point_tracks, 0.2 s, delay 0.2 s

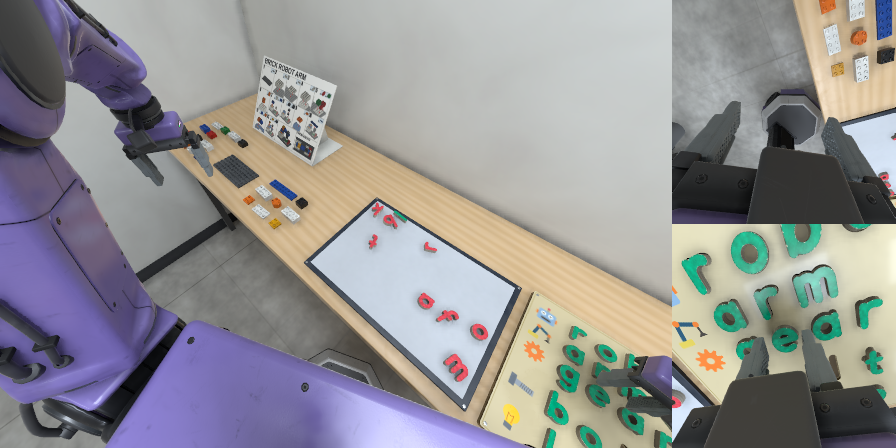R 561 330 441, 1 59 81, 61 64 -47, 40. L -337 -112 495, 0 59 81, 96 -23 17, 94. Base. Camera 603, 0 -59 -81
0: (700.0, 392.0, 0.344)
1: (602.2, 376.0, 0.455)
2: (638.8, 406.0, 0.427)
10: (145.3, 120.4, 0.398)
11: (209.7, 167.4, 0.505)
12: (154.3, 177.5, 0.485)
base: (0.000, 0.000, 0.000)

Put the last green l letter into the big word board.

0: (594.7, 311.5, 0.410)
1: (538.0, 316.7, 0.518)
2: (551.6, 334.5, 0.496)
10: (145.4, 120.3, 0.398)
11: (209.7, 167.3, 0.505)
12: (154.4, 177.3, 0.486)
